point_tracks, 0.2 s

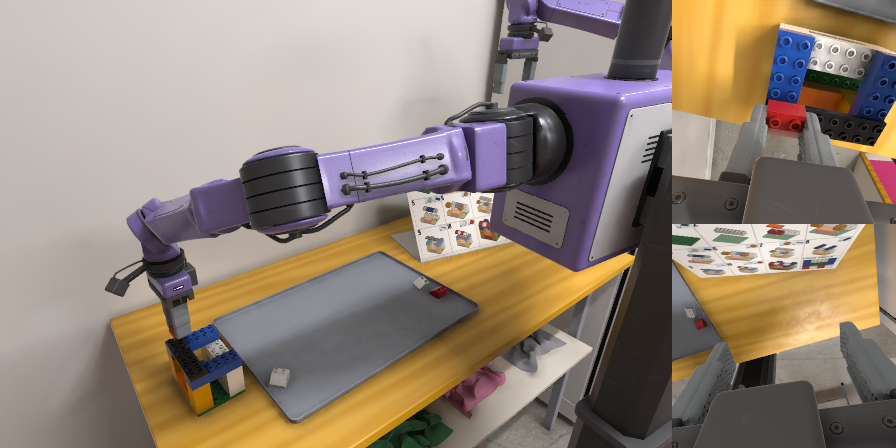R 473 -366 1142, 2 90 43, 88 -22 42, 94. L -297 191 806, 2 90 43, 64 31 -70, 31. Base. Camera 640, -2 -90 -43
0: (519.2, 37.3, 1.091)
1: (496.3, 87.9, 1.118)
2: (526.4, 84.5, 1.166)
10: (165.7, 269.5, 0.755)
11: (183.0, 330.5, 0.789)
12: (172.7, 317.7, 0.824)
base: (0.000, 0.000, 0.000)

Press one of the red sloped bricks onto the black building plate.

0: (519.2, 37.4, 1.091)
1: (496.3, 88.0, 1.119)
2: (526.4, 84.5, 1.167)
10: (159.6, 275.8, 0.754)
11: (173.3, 332.8, 0.798)
12: (169.5, 327.4, 0.812)
